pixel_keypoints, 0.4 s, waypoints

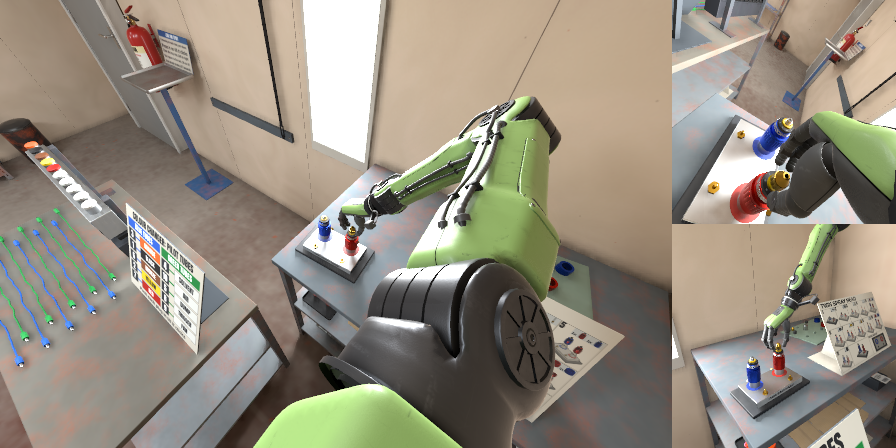R 51 15 829, 1 64 77, -75 -51 43, 32, tips 15 23 125, 24 70 126, 6 70 125, -10 40 66. Base. Head -52 50. Camera 1633, 0 -64 -77

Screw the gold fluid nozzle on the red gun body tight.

R516472485521508506509503489t500500500i500500500m500500500r500500500 B500500500
